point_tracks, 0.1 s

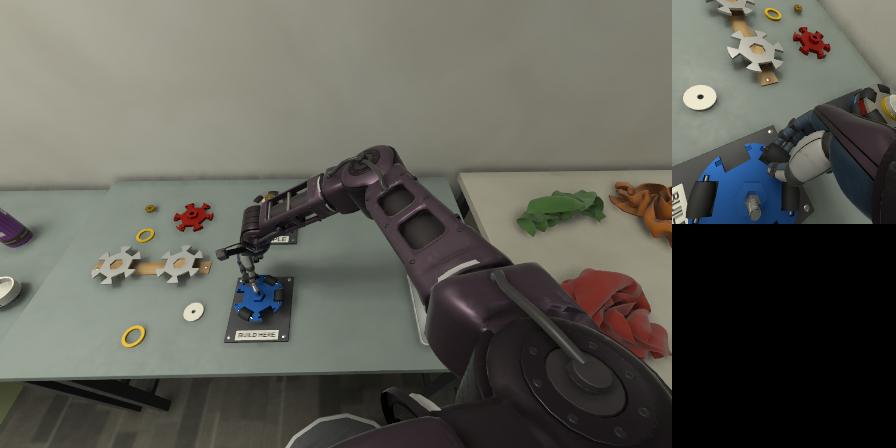R -214 126 706, 0 89 45, -54 -37 75, 18, tips 12 23 104, 20 53 106, 5 54 105, -8 36 47, -18 35 43. Base. Head -31 50. Camera 691, 0 -64 -77
0: (241.2, 231.2, 0.653)
1: (250.9, 278.0, 0.692)
2: (246.0, 270.2, 0.721)
3: (0.012, 0.023, 0.104)
4: (0.020, 0.053, 0.106)
5: (0.005, 0.054, 0.105)
6: (-0.008, 0.036, 0.047)
7: (-0.018, 0.035, 0.043)
base: (0.000, 0.000, 0.000)
head: (-0.537, 0.874)

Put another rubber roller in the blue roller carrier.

0: (242.4, 232.8, 0.657)
1: (250.5, 277.9, 0.701)
2: (247.4, 273.1, 0.719)
3: (0.014, 0.038, 0.101)
4: (0.019, 0.046, 0.103)
5: (0.005, 0.047, 0.103)
6: (-0.009, 0.035, 0.047)
base: (0.000, 0.000, 0.001)
